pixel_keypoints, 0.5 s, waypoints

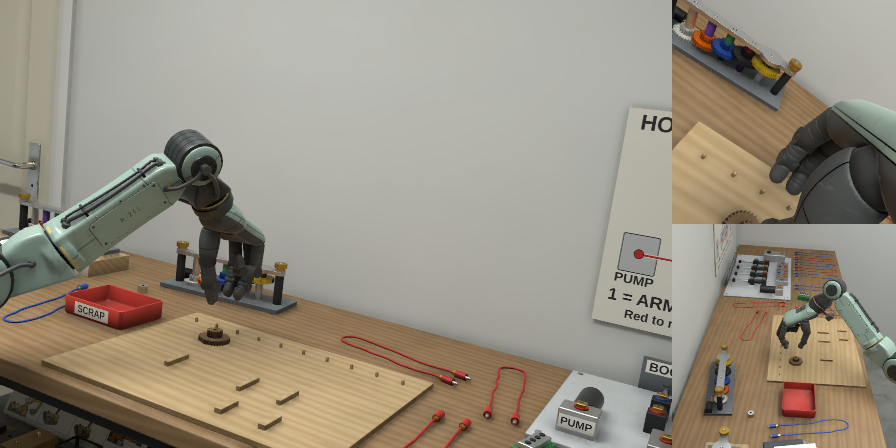R -190 112 1278, -11 98 17, 53 -9 85, 34, tips 19 29 149, 31 82 150, 8 82 150, -13 48 79. Base. Camera 439, 12 -98 -17

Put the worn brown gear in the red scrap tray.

R389522492372631488391621495t500500500i500500500r500501500 B500500500
